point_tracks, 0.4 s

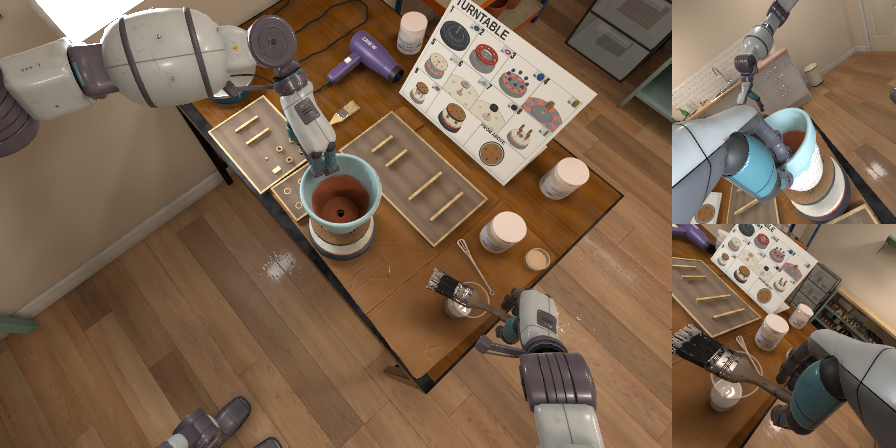R 360 199 776, 1 34 94, 53 -80 28, 32, tips 21 32 153, 33 85 155, 9 84 155. L -39 -124 789, 10 44 89, -61 -68 40, 0, tips 21 -47 152, 34 -66 154, 10 -66 153. Base. Camera 1695, -1 -34 -94
0: (535.5, 311.6, 0.663)
1: (501.7, 329.0, 0.769)
2: (511.7, 307.3, 0.784)
3: (0.021, 0.032, 0.153)
4: (0.033, 0.085, 0.155)
5: (0.009, 0.084, 0.155)
10: (307.6, 126.9, 0.682)
11: (314.0, 161.9, 0.793)
12: (319.6, 167.7, 0.785)
13: (0.021, -0.047, 0.152)
14: (0.034, -0.066, 0.154)
15: (0.010, -0.066, 0.153)
base: (0.000, 0.000, 0.000)

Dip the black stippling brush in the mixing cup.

0: (534.9, 311.0, 0.664)
1: (502.3, 326.0, 0.771)
2: (510.1, 309.2, 0.783)
3: (0.021, 0.038, 0.153)
4: (0.033, 0.079, 0.155)
5: (0.009, 0.079, 0.154)
10: (307.6, 127.1, 0.683)
11: (314.0, 161.9, 0.794)
12: (319.5, 167.7, 0.786)
13: (0.024, -0.073, 0.141)
14: (0.031, -0.053, 0.148)
15: (0.008, -0.054, 0.146)
